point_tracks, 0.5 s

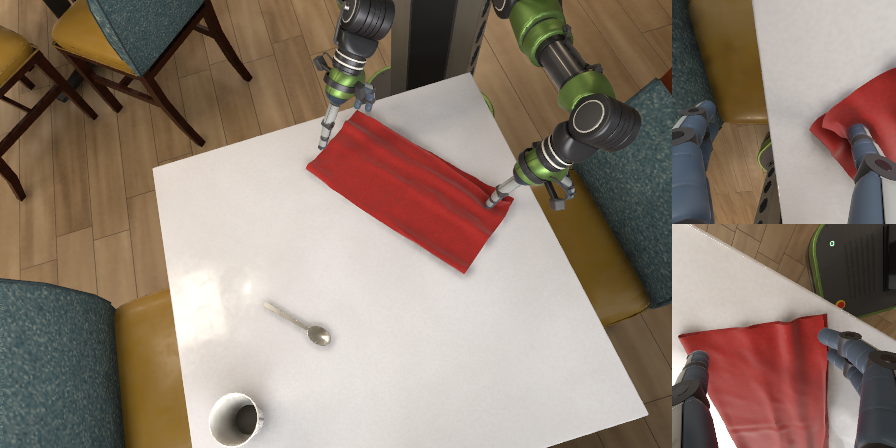R 27 -226 1001, 9 41 91, 66 -71 25, 113, tips 0 -84 141, 12 41 146, -12 51 146. L 379 -56 915, 20 37 91, -97 18 14, 126, tips 0 75 146, 12 -74 147, -12 -74 147. Camera 879, -10 -38 -92
0: (344.0, 79.2, 0.891)
1: (327.2, 138.1, 0.984)
2: (367.7, 97.9, 1.017)
3: (0.000, -0.084, 0.141)
4: (0.012, 0.041, 0.146)
5: (-0.012, 0.051, 0.146)
10: (540.6, 164.8, 0.806)
11: (490.4, 201.4, 0.925)
12: (567.2, 187.4, 0.904)
13: (0.000, 0.075, 0.146)
14: (0.012, -0.074, 0.147)
15: (-0.012, -0.074, 0.147)

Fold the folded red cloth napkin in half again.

0: (344.4, 77.7, 0.885)
1: (322.3, 136.5, 0.979)
2: (373.1, 96.8, 1.010)
3: (0.000, -0.075, 0.145)
4: (0.012, 0.074, 0.147)
5: (-0.012, 0.073, 0.147)
10: (542.6, 158.9, 0.788)
11: (492.5, 196.9, 0.908)
12: (571.3, 181.5, 0.884)
13: (0.000, 0.073, 0.146)
15: (-0.012, -0.073, 0.146)
